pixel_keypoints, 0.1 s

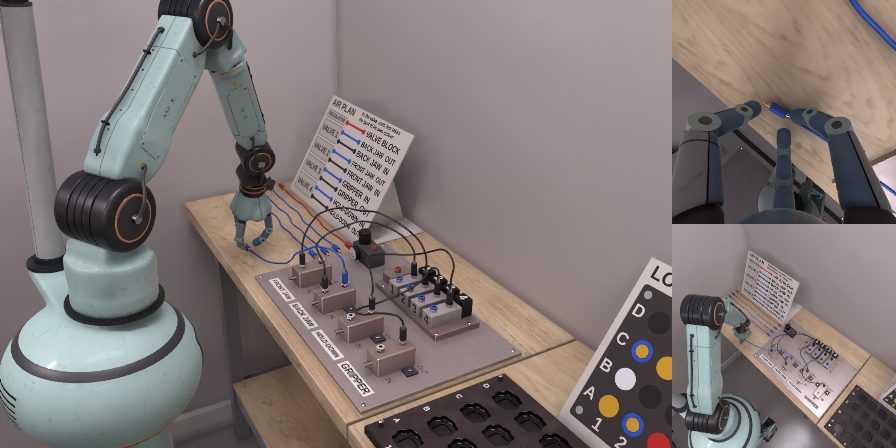R -210 39 1593, -14 77 62, 58 57 -58, 32, tips 0 -38 147, 15 8 147, -15 8 147. Camera 755, -2 -90 -44

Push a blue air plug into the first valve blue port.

R413460507408518500418531501t500500500i500501500m499500500
